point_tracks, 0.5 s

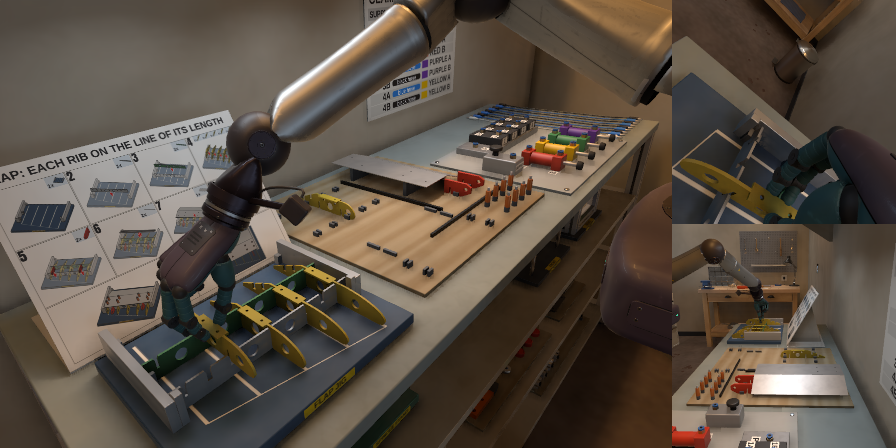R -164 127 562, 0 85 53, -72 37 -59, 12, tips 15 31 124, 24 58 126, 6 59 126, -10 42 56, -22 42 51. Base. Camera 444, -7 -89 -46
0: (190.4, 245.2, 0.498)
1: (217.7, 316.3, 0.571)
2: (195.4, 328.9, 0.552)
3: (0.015, 0.031, 0.124)
4: (0.024, 0.058, 0.126)
5: (0.006, 0.059, 0.126)
6: (-0.010, 0.042, 0.056)
7: (-0.022, 0.042, 0.051)
base: (0.000, 0.000, 0.000)

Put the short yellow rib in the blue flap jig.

0: (190.8, 248.7, 0.499)
1: (214.2, 321.0, 0.569)
2: (200.3, 329.0, 0.558)
3: (0.016, 0.041, 0.122)
4: (0.023, 0.052, 0.124)
5: (0.006, 0.055, 0.123)
7: (-0.021, 0.041, 0.051)
